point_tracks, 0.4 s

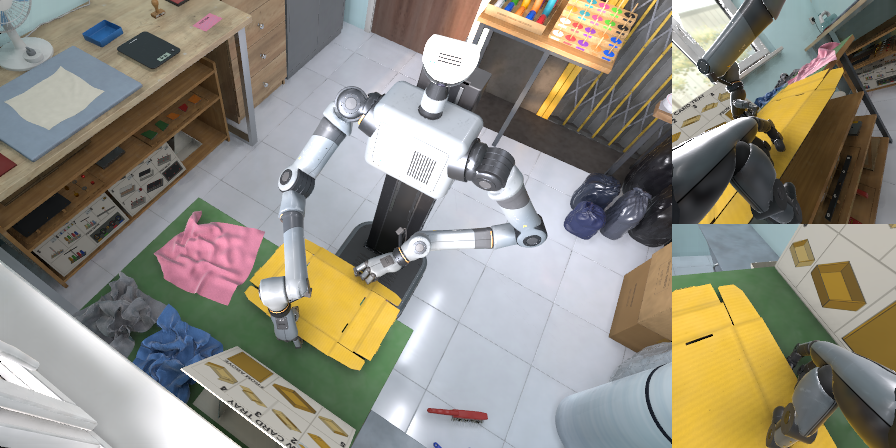R -120 318 1287, 16 18 97, 1 98 -18, 28, tips 17 16 108, 27 77 109, 6 44 74, -13 40 67. L 105 182 1429, -37 60 71, 85 -10 52, 27, tips 17 -16 108, 27 -75 108, 6 -44 75, -13 -40 67. Base. Camera 1274, 8 -53 -84
0: (285.7, 327.7, 1.170)
1: (296.5, 317.2, 1.291)
2: (296.4, 333.1, 1.282)
3: (0.017, 0.016, 0.108)
4: (0.027, 0.077, 0.109)
5: (0.006, 0.044, 0.074)
6: (-0.013, 0.040, 0.067)
10: (380.8, 256.8, 1.344)
11: (370.8, 274.4, 1.441)
12: (359.8, 276.7, 1.417)
13: (0.017, -0.016, 0.108)
14: (0.027, -0.075, 0.108)
15: (0.006, -0.044, 0.075)
16: (-0.013, -0.040, 0.067)
base: (0.000, 0.000, 0.000)

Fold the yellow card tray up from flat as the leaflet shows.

0: (286.2, 327.7, 1.173)
1: (297.0, 317.1, 1.294)
2: (297.0, 332.8, 1.285)
5: (0.006, 0.044, 0.075)
10: (380.7, 255.2, 1.322)
11: (372.9, 272.7, 1.424)
12: (358.5, 275.6, 1.394)
13: (0.017, -0.007, 0.119)
14: (0.028, -0.091, 0.122)
16: (-0.013, -0.041, 0.066)
base: (0.000, 0.000, 0.001)
